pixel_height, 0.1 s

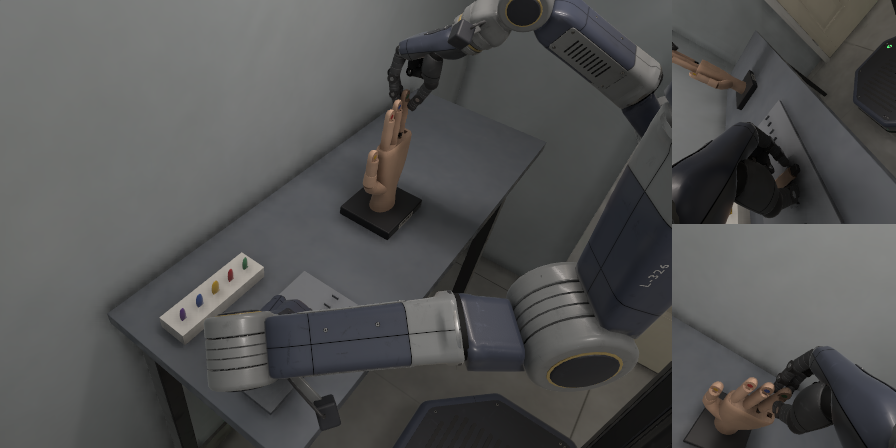R 151 411 724, -8 100 2, -77 -7 64, 7, tips 14 37 124, 25 58 125, 6 59 125, -10 40 60, -20 38 54. L -18 626 372, -21 97 15, -59 0 -81, 13, tips 15 -27 124, 15 -67 126, 7 -43 74, -10 -40 66, -21 -39 59. Base. Camera 650, 6 69 72, 100 -9 0

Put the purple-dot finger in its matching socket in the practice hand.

R406099238500500500493t504521492i497488495m500491496r500500500l500501500 L284357023500500500496t500496500i500505500m500500500r500500501l500500501 B500500500
